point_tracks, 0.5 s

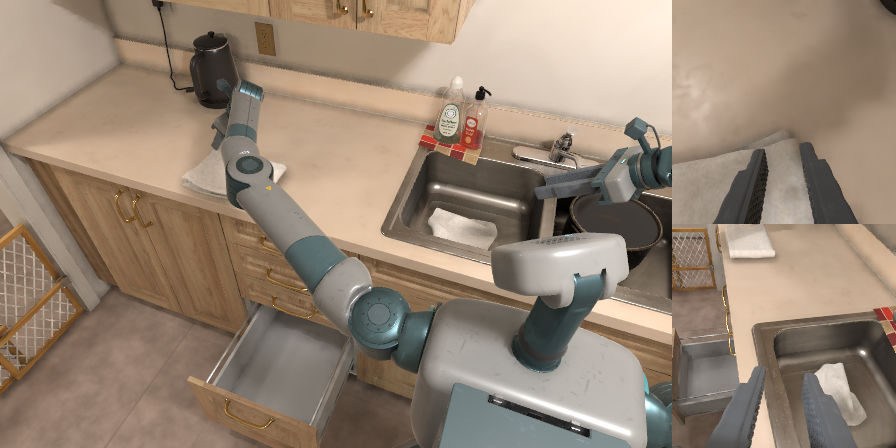R 426 -75 944, -56 9 82, 67 -54 51, 36. L -360 -256 1461, -48 34 81, 55 -60 58, 32. Camera 1834, -2 -70 -71
0: (608.6, 175.5, 0.845)
1: (540.5, 193.0, 0.930)
2: (552.5, 179.2, 0.959)
10: (231.1, 121.3, 1.364)
11: (225.2, 136.8, 1.476)
12: (213.6, 145.2, 1.446)

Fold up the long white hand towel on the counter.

0: (608.4, 175.6, 0.845)
1: (540.3, 193.0, 0.930)
2: (552.4, 179.2, 0.958)
10: (232.0, 128.2, 1.387)
11: (225.6, 143.0, 1.499)
12: (214.4, 151.4, 1.468)
